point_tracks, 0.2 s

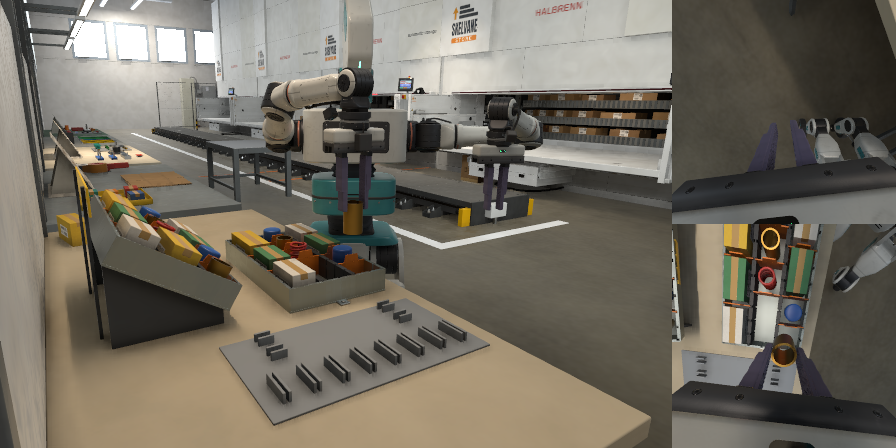R 38 -44 1041, -1 97 26, 86 -13 50, 43. L 436 -52 1294, -1 97 25, -99 3 -14, 24. Base. Camera 1259, 1 -97 -25
0: (353.1, 149.2, 1.010)
1: (340.0, 204.9, 1.025)
2: (364.0, 201.9, 1.056)
10: (496.3, 161.0, 1.264)
11: (484.8, 204.5, 1.291)
12: (499.8, 204.2, 1.297)
base: (0.000, 0.000, 0.000)

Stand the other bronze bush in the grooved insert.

0: (360.9, 163.0, 1.013)
1: (349.7, 218.2, 1.029)
2: (369.6, 215.5, 1.056)
10: (496.3, 160.9, 1.264)
11: (484.7, 204.5, 1.291)
12: (499.7, 204.1, 1.297)
